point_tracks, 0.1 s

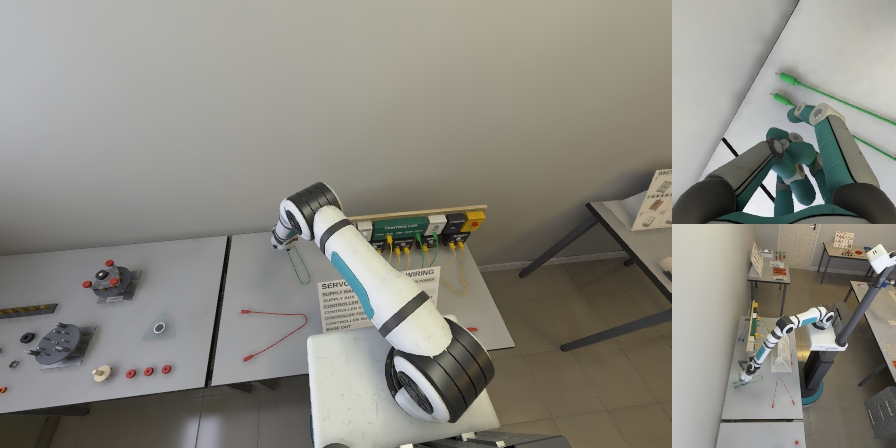R -231 74 1178, -20 17 96, -21 95 -21, 27, tips 0 32 85, 19 -6 147, -6 -10 125, -12 17 147, 18 6 101. Base. Camera 1874, 0 -60 -80
0: (283.3, 236.4, 1.062)
1: (284.3, 234.5, 1.183)
2: (281.5, 244.9, 1.173)
3: (0.000, 0.032, 0.085)
4: (0.019, -0.006, 0.147)
5: (-0.006, -0.010, 0.125)
6: (-0.012, 0.017, 0.147)
7: (0.018, 0.006, 0.101)
base: (0.000, 0.000, 0.000)

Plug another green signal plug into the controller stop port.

0: (283.3, 238.0, 1.077)
1: (284.4, 234.9, 1.199)
2: (281.2, 246.2, 1.188)
3: (0.000, 0.028, 0.100)
4: (0.019, -0.007, 0.147)
5: (-0.015, -0.020, 0.106)
6: (-0.012, 0.016, 0.147)
7: (0.021, 0.007, 0.091)
